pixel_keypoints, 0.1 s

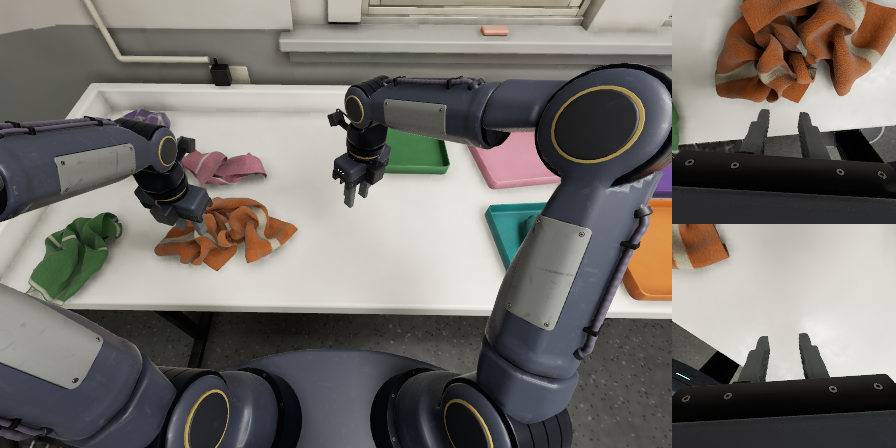R 44 -60 682, -6 60 80, 73 -52 45, 33. L -292 5 641, -8 52 85, 96 26 -7, 32. Base. Head 0 56. Camera 681, 0 -56 -83

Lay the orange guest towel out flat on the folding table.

R526393500 L335451504369509503345499504 E500500
